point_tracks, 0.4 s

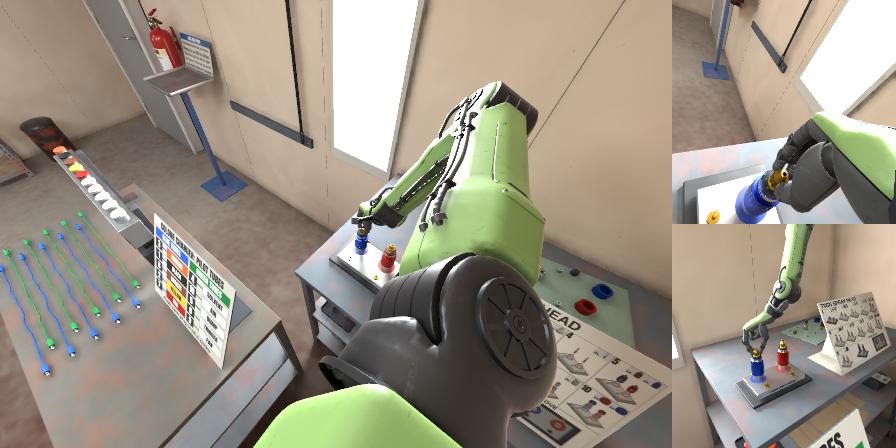R 89 15 846, -8 65 76, -10 -76 64, 9, tips 10 35 123, 24 59 125, 5 59 125, -10 43 56. Base. Head -52 50. Camera 1644, 0 -64 -77
0: (369.3, 201.4, 0.755)
1: (363.2, 231.2, 0.837)
2: (361.7, 224.2, 0.856)
3: (0.010, 0.035, 0.123)
4: (0.024, 0.059, 0.125)
5: (0.005, 0.059, 0.125)
6: (-0.010, 0.043, 0.056)
base: (0.000, 0.000, 0.000)
head: (-0.909, 0.873)

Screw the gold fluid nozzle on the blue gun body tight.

0: (369.0, 201.5, 0.756)
1: (363.7, 234.5, 0.830)
2: (360.9, 221.5, 0.865)
3: (0.013, 0.022, 0.124)
4: (0.024, 0.071, 0.125)
5: (0.006, 0.072, 0.125)
6: (-0.010, 0.040, 0.062)
base: (0.000, 0.000, 0.001)
